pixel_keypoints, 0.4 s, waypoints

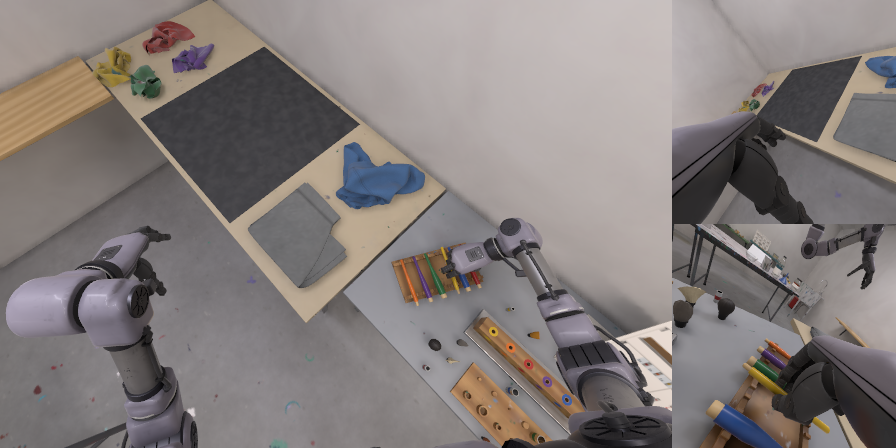R 361 152 852, -13 42 90, -96 19 -22, 5, tips 16 37 124, 21 57 125, 5 56 125, -11 38 58, -28 40 51. L -368 82 575, 0 38 93, 23 90 -37, 96, tips 15 12 123, 26 -105 124, 5 -106 125, -16 -106 122, -40 -102 103. Base. Head -14 68. Camera 1685, 0 -38 -93

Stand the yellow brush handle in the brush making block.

R631556489619571489615574494t502516494i499491496m500492496r500500500l500499500 L284531500 B500500500
